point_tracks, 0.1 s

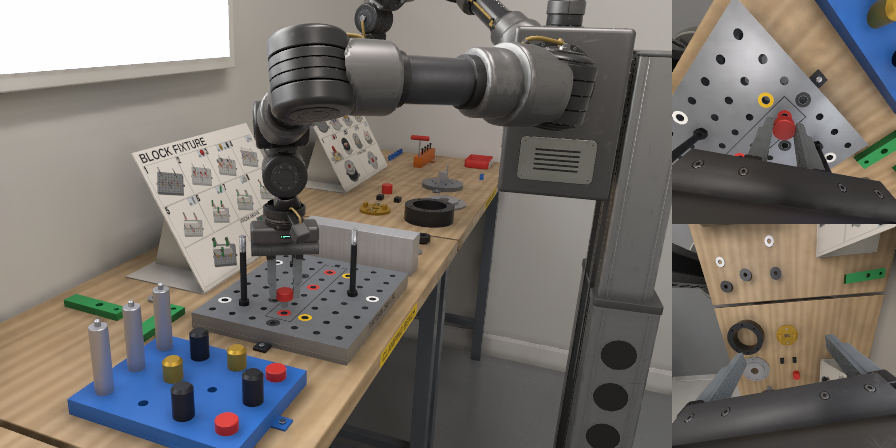R 87 -305 1564, -3 95 32, -97 -10 22, 110. L -88 114 1047, -2 95 32, -99 3 -15, 29. Base. Camera 514, 3 -95 -32
0: (371.3, 55.2, 1.526)
1: (394.3, 105.2, 1.549)
2: (344.4, 102.3, 1.578)
10: (283.4, 222.9, 1.009)
11: (269.4, 289.9, 1.044)
12: (297.9, 288.7, 1.051)
base: (0.000, 0.000, 0.000)

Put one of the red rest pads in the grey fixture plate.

0: (371.2, 55.1, 1.526)
1: (394.3, 105.2, 1.549)
2: (344.4, 102.3, 1.578)
10: (282.9, 229.3, 1.013)
11: (272.5, 295.7, 1.049)
12: (294.0, 294.7, 1.054)
